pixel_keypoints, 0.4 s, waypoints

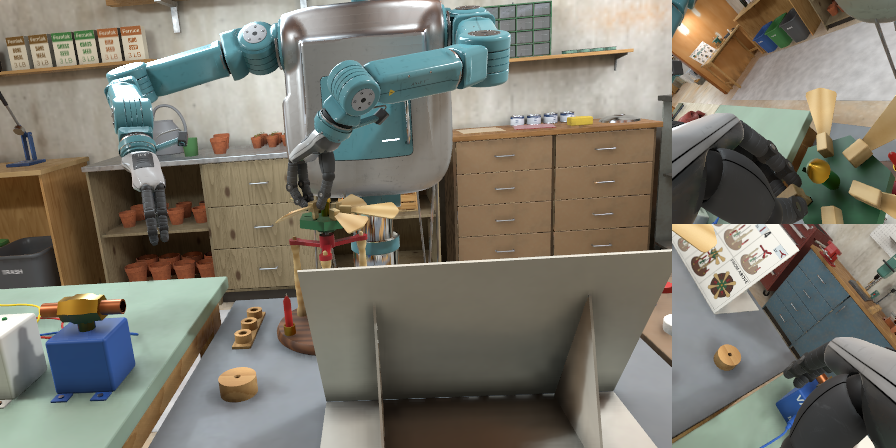R -314 7 993, 8 97 24, 32 21 -93, 96, tips 15 -12 123, 21 106 124, 4 106 125. L -39 -40 1006, 6 97 24, 84 8 -54, 8, tips 15 -34 124, 21 -57 125, 4 -57 125. Base. Camera 469, -8 -97 -25

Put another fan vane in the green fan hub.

R313405500t500500500i500500500m500499500 L473368501482467503473467498t501491497i499506498m500504498 B500500500
